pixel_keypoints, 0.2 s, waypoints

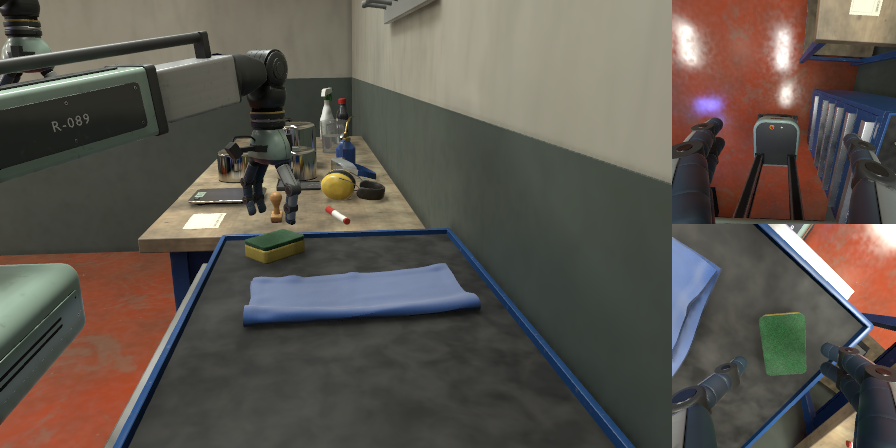R -113 -24 971, 2 96 29, -70 -20 69, 80, tips 0 -49 145, 12 48 146, -12 48 146. L -563 -197 1023, 2 96 29, 100 -3 4, 126, tips 0 75 145, 12 -74 147, -12 -74 147. Camera 335, -2 -96 -29

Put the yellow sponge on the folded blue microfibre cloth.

R434415511456522508421504512t500500500i500500500m500500500 L193244500
